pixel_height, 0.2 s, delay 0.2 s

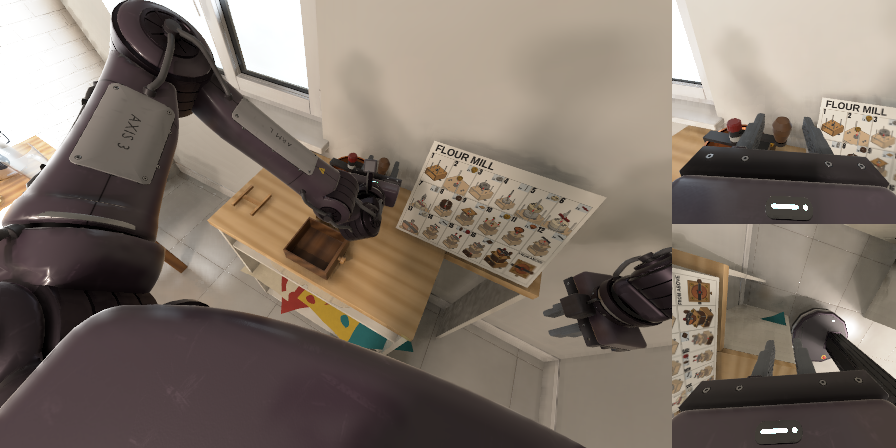R 425 502 104, -1 100 0, -18 0 -98, 26. L 115 418 459, 34 14 93, 94 1 -35, 54. Base. Head 20 56. Camera 713, 0 83 56, 100 0 0

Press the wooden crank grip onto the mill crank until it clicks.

R554321212 L383158306473500510500 B500500500 E500500
